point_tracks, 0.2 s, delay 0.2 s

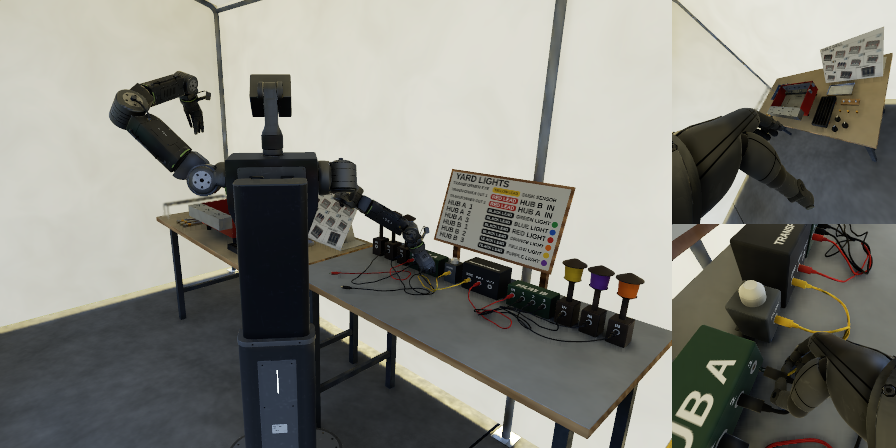R 382 191 1871, 14 60 79, 53 62 -58, 2, tips 15 29 91, 15 48 92, 5 37 53, -8 35 47, -18 35 42. L -530 -359 1736, 0 96 28, 8 28 -96, 81, tips 13 10 103, 18 -89 104, 3 -90 105, -11 -90 102, -24 -88 86. Base. Camera 1570, 0 -96 -28
0: (427.4, 253.0, 1.777)
1: (425.2, 267.1, 1.877)
2: (428.6, 270.7, 1.865)
3: (0.015, 0.029, 0.091)
4: (0.015, 0.048, 0.092)
5: (0.005, 0.037, 0.053)
6: (-0.008, 0.035, 0.047)
7: (-0.018, 0.035, 0.042)
10: (194.8, 97.7, 1.702)
11: (194.8, 131.1, 1.688)
12: (200.2, 129.0, 1.784)
13: (0.013, 0.010, 0.103)
14: (0.018, -0.089, 0.104)
15: (0.003, -0.090, 0.105)
16: (-0.011, -0.090, 0.102)
17: (-0.024, -0.088, 0.086)
base: (0.000, 0.000, 0.000)

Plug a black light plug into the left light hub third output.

0: (428.2, 253.0, 1.781)
1: (426.2, 267.0, 1.881)
2: (429.3, 270.3, 1.870)
3: (0.015, 0.035, 0.087)
4: (0.016, 0.042, 0.088)
10: (194.8, 97.7, 1.703)
11: (194.8, 131.1, 1.688)
12: (200.3, 129.0, 1.784)
